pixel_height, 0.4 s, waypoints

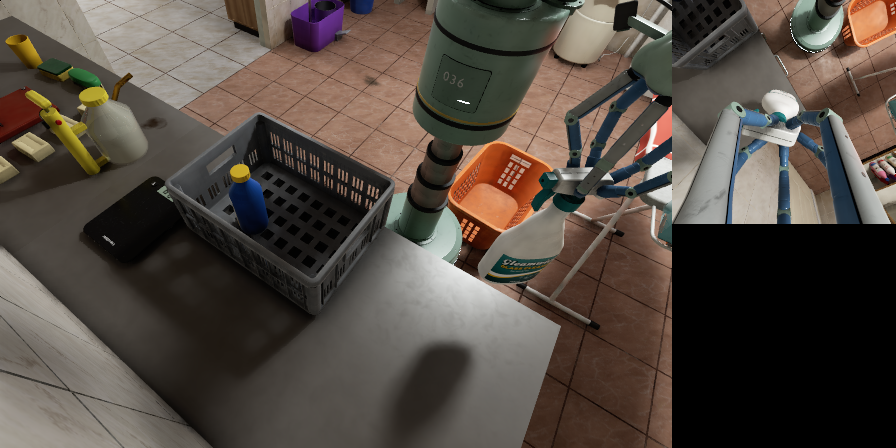R 342 329 304, 0 100 -1, 86 -1 -51, 31, tips 0 -23 191, 13 -4 189, 15 20 191, -10 14 190, -27 -9 191. Camera 735, 2 82 57, 100 -3 0

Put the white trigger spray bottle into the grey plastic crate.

R555134451500500501485t500532485i468513482m474465479r525468479l541515480
